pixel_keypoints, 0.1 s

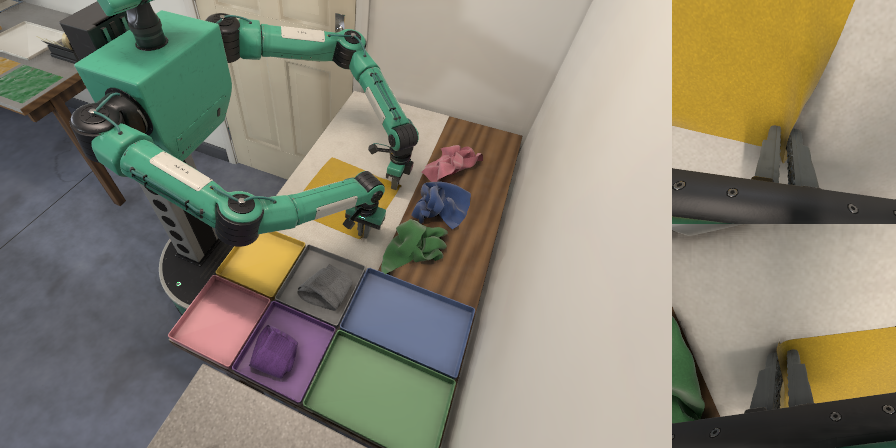R 87 28 1245, 0 61 79, -91 -33 26, 8. L 205 -137 1374, 0 61 79, 42 -71 56, 8. Base. Camera 1013, 0 -61 -79

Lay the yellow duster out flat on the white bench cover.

R530476500534515499522510501 L562401504560434506556445502 B500500500
